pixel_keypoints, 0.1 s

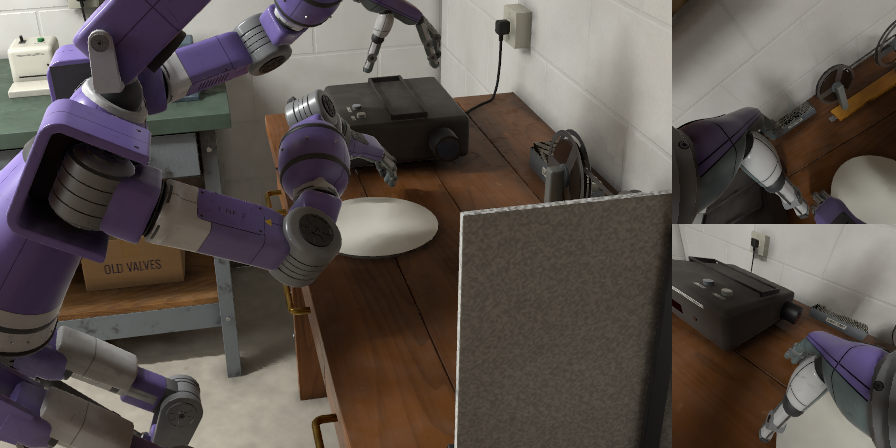R 40 -81 1695, -4 72 69, 92 -25 31, 96, tips 15 -12 123, 21 106 124, 4 106 125, -13 107 122. L 114 -280 1565, 4 89 46, -99 11 -12, 96, tips 15 12 123, 21 -106 124, 4 -106 125, -13 -107 122. Camera 738, -4 -89 -46

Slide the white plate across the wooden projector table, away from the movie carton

R522363503490448504546426503t500500500r500500500 L563157500
